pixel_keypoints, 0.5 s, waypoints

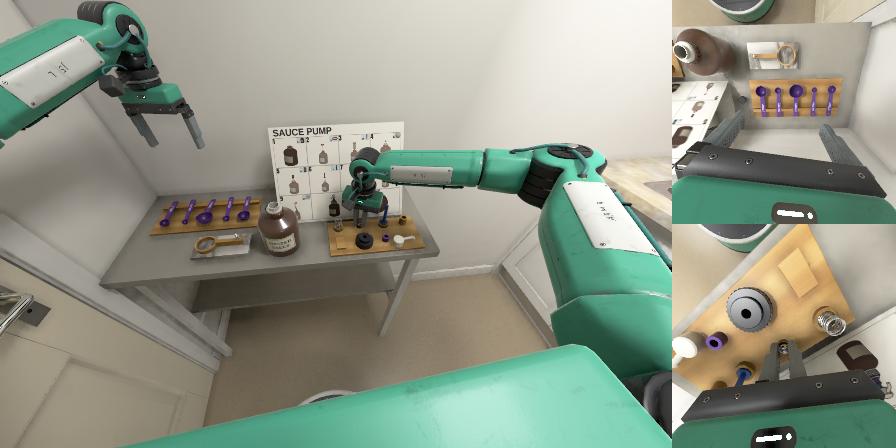R 76 -6 722, 0 69 72, -94 -24 23, 13. L -390 -200 546, 0 69 72, -100 -6 6, 110. Camera 548, 0 -69 -72

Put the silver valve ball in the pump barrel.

R525430439525481448519478445 L310293500
